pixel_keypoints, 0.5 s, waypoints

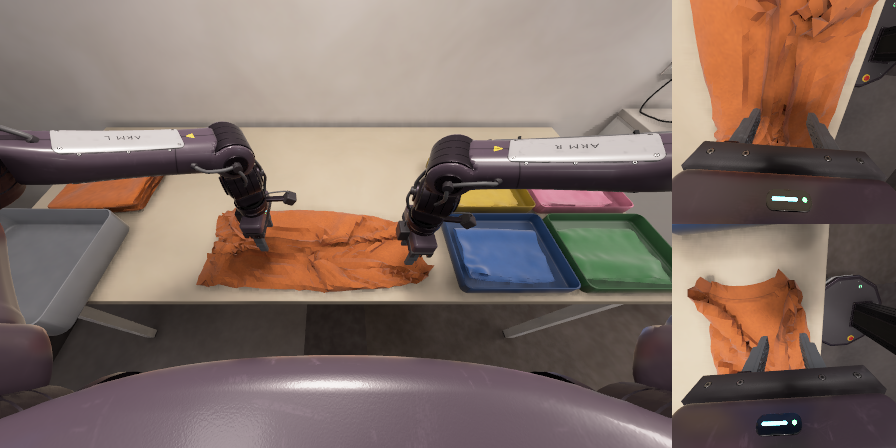R 181 69 609, 0 57 82, 0 82 -57, 44. L -189 30 651, 0 57 82, 0 82 -57, 67. Base. Head 0 55. Camera 655, 0 -57 -82

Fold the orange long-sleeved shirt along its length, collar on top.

R582509518564529518569566512 L454487475459546483461509475 B500500500
